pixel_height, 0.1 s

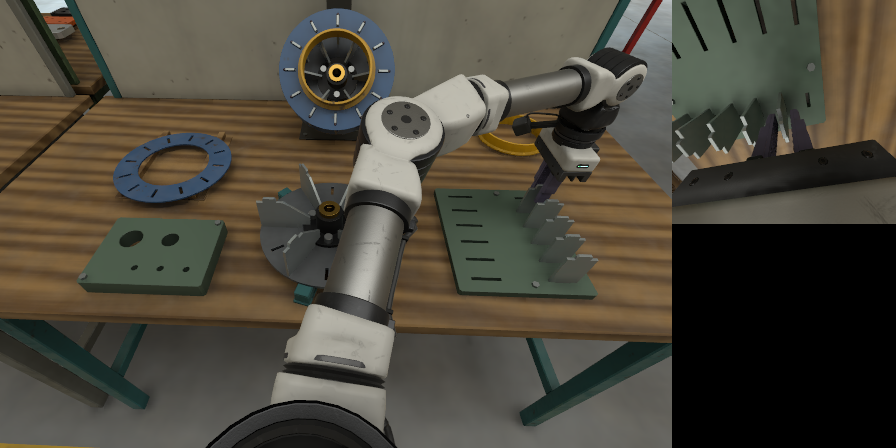R 397 433 483, 0 100 0, 4 0 100, 19. Base. Camera 500, 0 73 68, 100 0 0

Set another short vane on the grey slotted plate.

R536196056500500500500
